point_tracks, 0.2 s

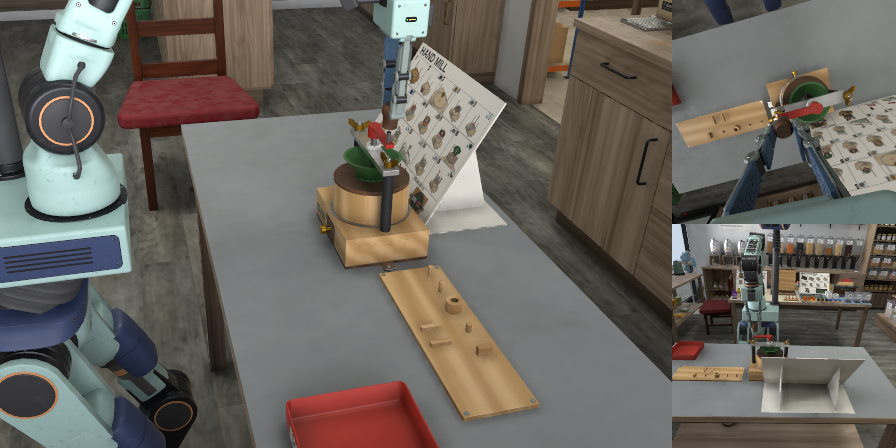R 97 -206 1220, -3 85 53, -27 -51 81, 31. Base. Camera 1521, 2 -87 -49
0: (398.0, 30.1, 1.156)
1: (397.6, 106.4, 1.199)
2: (387.5, 95.1, 1.240)
base: (0.000, 0.000, 0.000)

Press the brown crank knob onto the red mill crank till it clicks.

0: (398.5, 32.6, 1.158)
1: (394.9, 105.2, 1.213)
2: (391.0, 100.7, 1.230)
